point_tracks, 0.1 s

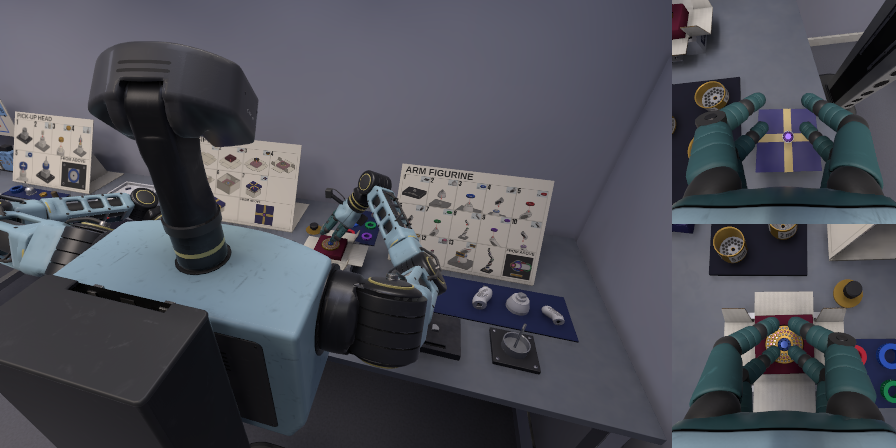R -19 26 1040, -55 58 60, 27 -55 79, 8, tips 19 -12 131, 19 12 131, -19 12 131, -19 -12 131. L -351 107 918, 70 71 10, -42 52 -74, 36, tips 19 26 131, 19 -27 132, -19 -26 132, -19 27 132. Base. Camera 720, 0 -82 -57
0: (351.6, 207.4, 0.968)
1: (327.3, 234.3, 1.029)
2: (330.0, 229.0, 1.051)
3: (0.019, -0.012, 0.131)
4: (0.019, 0.012, 0.131)
5: (-0.019, 0.012, 0.131)
6: (-0.019, -0.012, 0.131)
10: (169.2, 231.2, 0.906)
11: (195.1, 269.7, 0.898)
12: (210.1, 256.9, 0.939)
13: (0.019, 0.026, 0.131)
14: (0.019, -0.027, 0.132)
15: (-0.019, -0.026, 0.132)
16: (-0.019, 0.027, 0.132)
base: (0.000, 0.000, 0.000)

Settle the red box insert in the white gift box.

0: (351.6, 207.4, 0.968)
1: (327.3, 234.4, 1.030)
2: (330.1, 229.0, 1.052)
4: (0.019, 0.012, 0.132)
6: (-0.019, -0.012, 0.132)
10: (166.9, 233.0, 0.905)
11: (193.6, 270.9, 0.899)
12: (206.6, 260.0, 0.935)
13: (0.019, 0.020, 0.130)
14: (0.019, -0.020, 0.130)
15: (-0.019, -0.020, 0.130)
16: (-0.019, 0.021, 0.130)
